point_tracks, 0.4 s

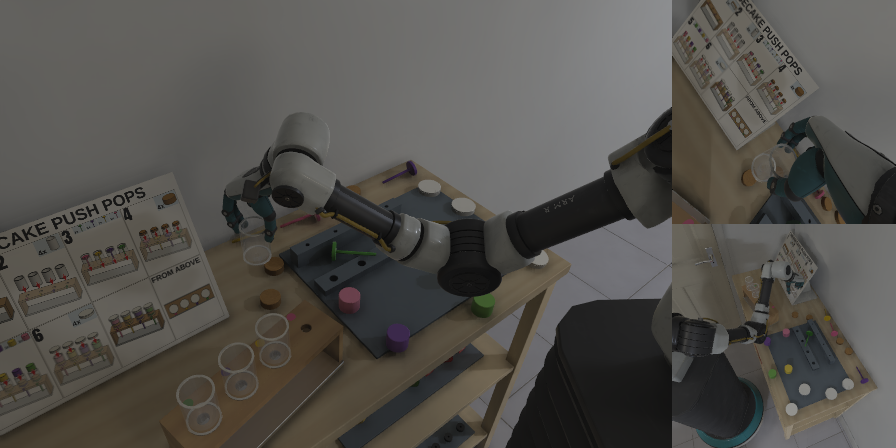R -144 8 893, 1 76 65, -86 -32 39, 45, tips 15 13 125, 24 73 125, 6 73 125, -11 43 56, -22 42 51. Base. Camera 803, 1 -76 -65
0: (242.9, 170.7, 0.815)
1: (266.7, 234.0, 0.881)
2: (236.9, 221.8, 0.906)
3: (0.015, 0.013, 0.125)
4: (0.024, 0.073, 0.125)
5: (0.006, 0.073, 0.125)
6: (-0.011, 0.043, 0.056)
7: (-0.022, 0.042, 0.051)
base: (0.000, 0.000, 0.000)

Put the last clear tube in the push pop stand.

0: (266.7, 188.5, 0.758)
1: (289.8, 250.2, 0.831)
2: (261.1, 245.3, 0.842)
3: (0.016, 0.023, 0.124)
4: (0.024, 0.067, 0.124)
5: (0.006, 0.068, 0.124)
6: (-0.011, 0.044, 0.055)
